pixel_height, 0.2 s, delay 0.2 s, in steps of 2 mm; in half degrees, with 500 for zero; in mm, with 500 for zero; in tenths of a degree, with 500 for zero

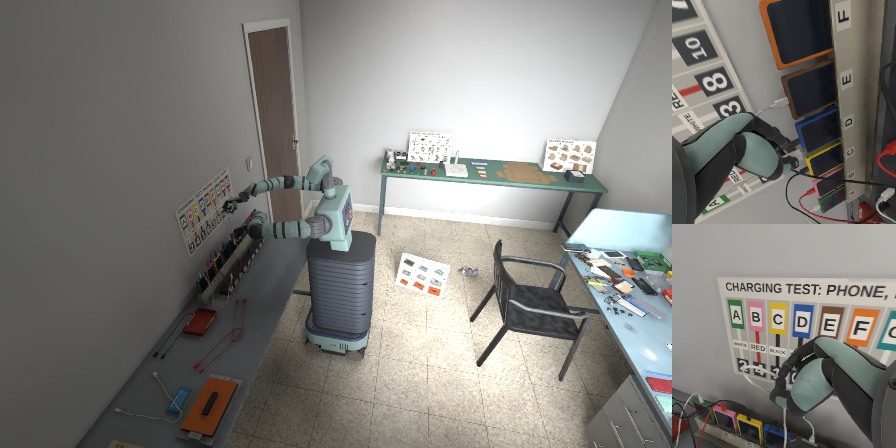R -620 975 1578, -29 69 -66, -95 -14 27, 0, tips 15 32 90, 17 44 92, 5 37 55. L -617 1176 1595, -32 50 -80, 93 1 -37, 2, tips 13 -31 104, 19 -46 105, 3 -47 105. Base. Camera 2147, -1 55 83, 100 1 0

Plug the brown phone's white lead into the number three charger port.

R228214579500500500501t501504498i500497498m500500500 L235241481500498500498t503478490i498515493m501508496 B500500500
